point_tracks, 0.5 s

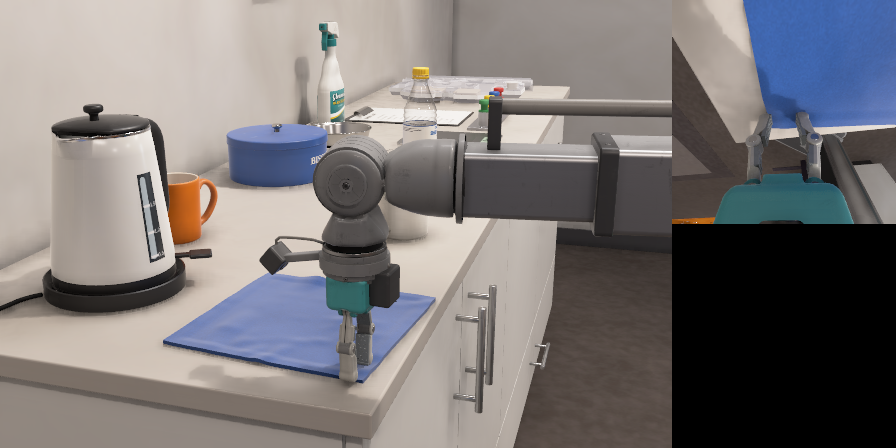R 21 140 858, 2 96 29, 41 -27 87, 29. Camera 396, -1 -96 -29
0: (353.6, 249.3, 0.823)
1: (345.8, 371.2, 0.837)
2: (364.4, 351.2, 0.880)

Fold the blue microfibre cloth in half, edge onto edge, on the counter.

0: (353.8, 249.2, 0.825)
1: (349.5, 367.2, 0.846)
2: (360.9, 355.1, 0.872)
